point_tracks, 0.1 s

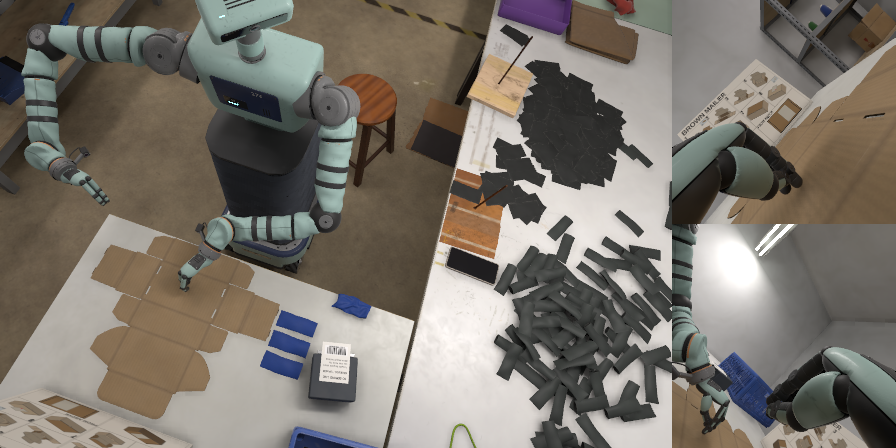R -620 -64 1134, 55 73 41, 56 5 -83, 0, tips 12 35 104, 18 42 105, 4 41 105. L -433 177 1222, -38 73 57, 44 -40 80, 0, tips 11 -47 100, 17 -36 103, 2 -41 104. Base. Camera 1992, 10 -41 -91
0: (66.7, 163.7, 1.085)
1: (102.6, 199.0, 1.143)
2: (103.4, 199.0, 1.126)
3: (0.012, 0.035, 0.104)
4: (0.018, 0.042, 0.105)
5: (0.004, 0.041, 0.105)
10: (192.2, 256.1, 1.153)
11: (187.1, 282.9, 1.230)
12: (182.1, 286.5, 1.214)
13: (0.011, -0.047, 0.100)
14: (0.017, -0.036, 0.103)
15: (0.002, -0.041, 0.104)
base: (0.000, 0.000, 0.000)

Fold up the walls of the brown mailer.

0: (66.8, 163.7, 1.085)
1: (102.7, 199.0, 1.143)
2: (103.5, 199.0, 1.126)
3: (0.014, 0.041, 0.102)
4: (0.017, 0.037, 0.104)
5: (0.004, 0.039, 0.104)
10: (192.3, 256.1, 1.153)
11: (187.1, 282.9, 1.230)
12: (182.1, 286.5, 1.214)
13: (0.017, -0.066, 0.087)
14: (0.015, -0.022, 0.094)
15: (0.004, -0.033, 0.099)
